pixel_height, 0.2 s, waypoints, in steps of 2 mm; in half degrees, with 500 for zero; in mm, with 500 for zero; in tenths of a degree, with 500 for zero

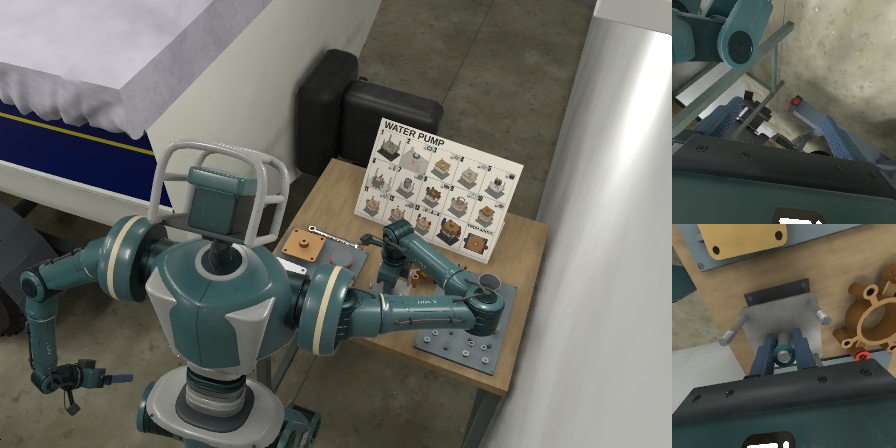R 221 1410 1118, 0 100 0, 37 0 93, 24. L -522 1727 1025, 61 64 46, -79 46 41, 110. Base. Camera 2283, 4 72 69, 100 -6 0

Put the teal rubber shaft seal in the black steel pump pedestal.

R388287435500500500498 L114374278
